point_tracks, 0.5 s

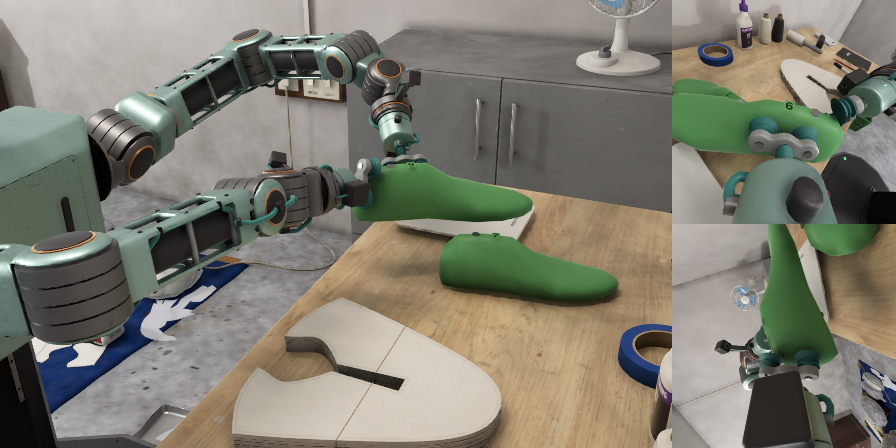R 54 -66 1140, 66 -17 73, -10 94 31, 40. L 110 -80 1175, 15 83 -53, -99 10 -12, 0. Camera 637, -4 -89 -46
0: (316.4, 189.9, 1.052)
1: (372.8, 159.9, 1.130)
2: (368.1, 198.1, 1.149)
10: (390.8, 113.9, 1.239)
11: (398.9, 172.6, 1.174)
12: (411.5, 171.5, 1.176)

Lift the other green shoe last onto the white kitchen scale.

0: (340.4, 180.9, 1.080)
1: (394.7, 152.2, 1.157)
2: (389.7, 189.6, 1.176)
10: (383.9, 106.1, 1.267)
11: (414.3, 159.4, 1.207)
12: (424.5, 156.7, 1.216)
